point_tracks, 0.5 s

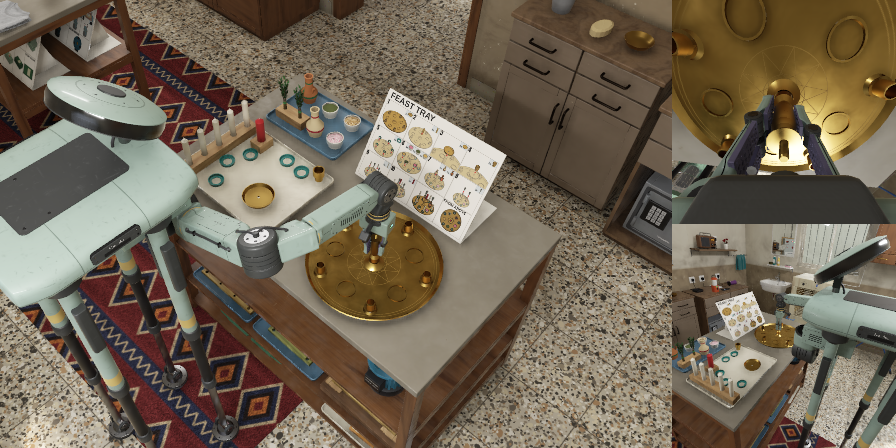R 111 65 1876, 0 63 78, 86 40 -32, 25. Base. Camera 2377, 1 -63 -78
0: (376.4, 218.9, 1.783)
1: (367.4, 242.8, 1.883)
2: (381.3, 249.3, 1.869)
base: (0.000, 0.000, 0.000)

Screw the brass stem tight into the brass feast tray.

0: (376.3, 218.8, 1.783)
1: (365.0, 241.6, 1.886)
2: (383.6, 250.3, 1.867)
